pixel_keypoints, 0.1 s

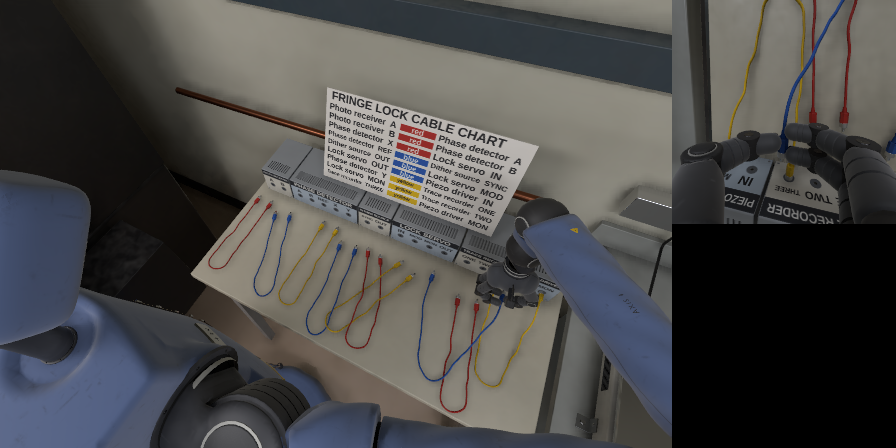R 446 204 927, 19 58 79, -89 -24 38, 4, tips 0 -15 160, 15 10 160, -15 13 161. Base. Camera 1001, -7 -54 -84

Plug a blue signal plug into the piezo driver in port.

R688584515681615514675612511t500515489i500489492m500487492 B500500500
